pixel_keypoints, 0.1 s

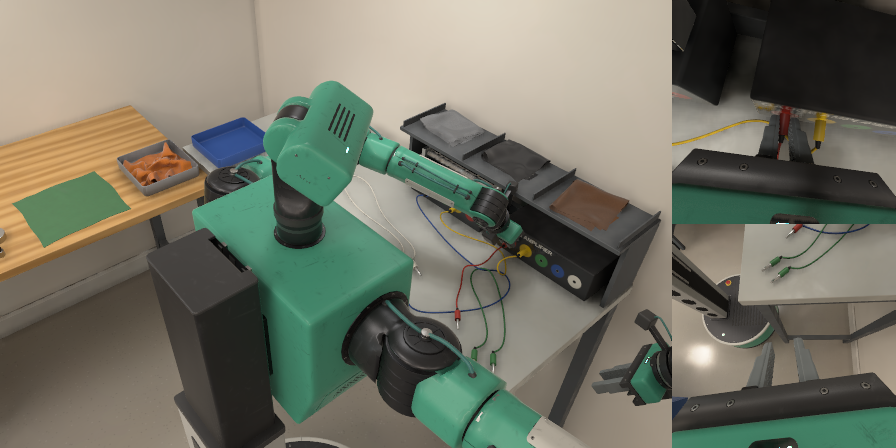R 494 289 1070, -45 37 81, 67 -47 58, 26. L 444 44 1508, 44 40 80, 64 49 -59, 13. Base. Camera 1891, 0 -77 -64

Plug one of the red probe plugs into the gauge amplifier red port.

R824717501 L659496504673525506667520501 B500500500
